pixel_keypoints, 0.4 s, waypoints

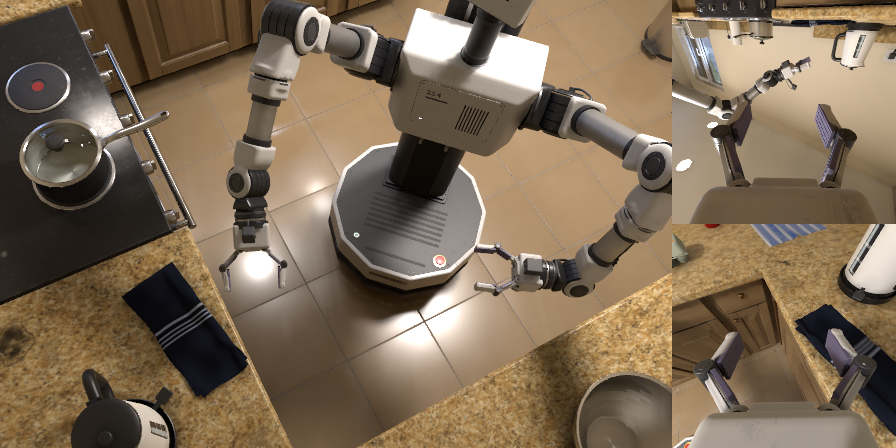R -164 133 1299, 5 100 7, -99 6 -11, 96. L 312 94 1402, -99 -12 -3, -9 90 -42, 77. Camera 2317, 8 -42 -91

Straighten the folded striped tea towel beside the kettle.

done
